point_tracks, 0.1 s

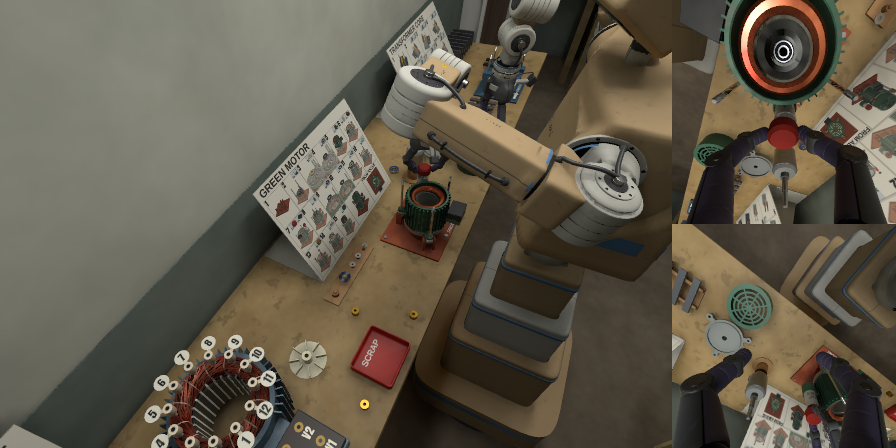R 407 -262 1037, 3 66 75, 9 75 -66, 75, tips 0 -46 146, 0 46 147. L 235 -148 1029, 8 50 86, -100 8 5, 28, tips 0 22 145, 0 -23 146. Base. Camera 862, -9 -65 -76
0: (500.1, 83.7, 0.946)
1: (481.1, 115.2, 1.068)
2: (493.3, 135.9, 1.006)
3: (0.000, -0.046, 0.146)
4: (0.000, 0.046, 0.147)
10: (428.8, 135.8, 0.926)
11: (414.1, 168.1, 1.030)
12: (432.4, 166.5, 1.028)
13: (0.000, 0.022, 0.145)
14: (0.000, -0.023, 0.146)
base: (0.000, 0.000, 0.000)

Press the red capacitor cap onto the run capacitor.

0: (500.1, 83.7, 0.947)
1: (481.0, 115.1, 1.068)
2: (493.3, 136.0, 1.006)
10: (428.7, 137.1, 0.928)
11: (416.8, 168.9, 1.032)
12: (429.4, 167.8, 1.030)
13: (0.000, 0.002, 0.137)
14: (0.000, 0.008, 0.133)
